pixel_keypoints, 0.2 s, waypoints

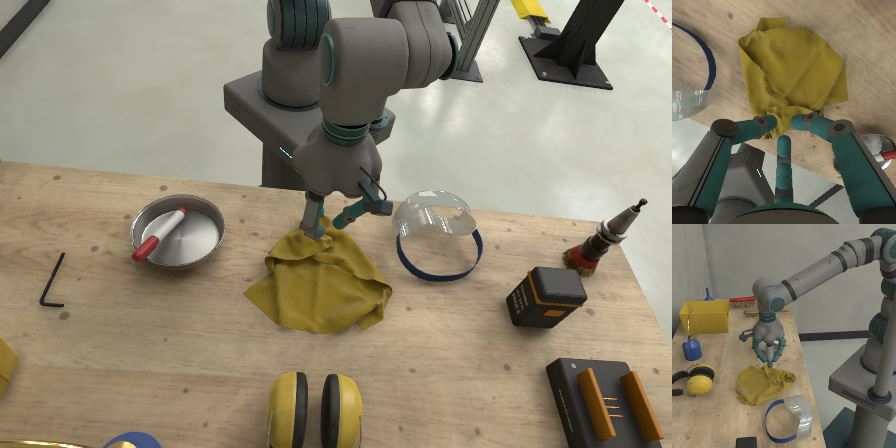R -17 -8 697, -15 61 78, -99 -7 -13, 24, tips 0 -22 179, 19 11 179, -19 11 179. Camera 654, 15 -61 -78

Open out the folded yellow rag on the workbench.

R500422490500501494476503490t500499500i500500501m500500500
